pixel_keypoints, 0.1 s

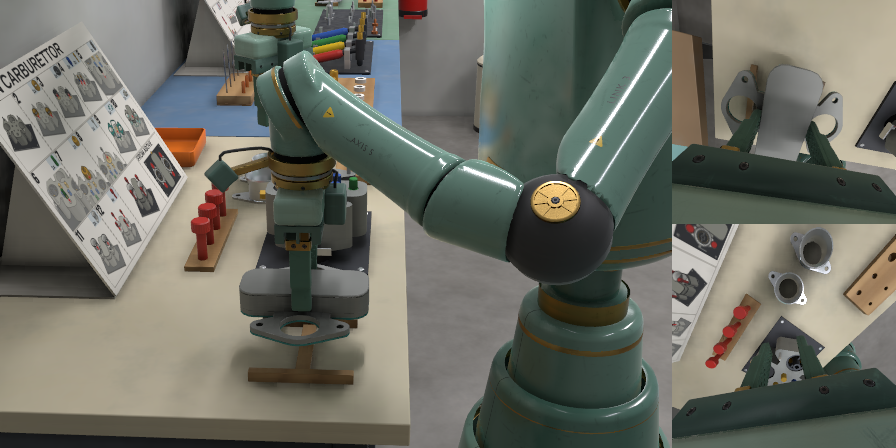R -88 -161 1289, 0 91 41, 69 -30 66, 35. L -34 65 957, 1 91 40, 6 -40 91, 60. Base. Camera 529, -1 -92 -40

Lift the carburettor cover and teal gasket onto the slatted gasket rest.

R440222475431354474455340477 L466464505471592501464641507 B500500500
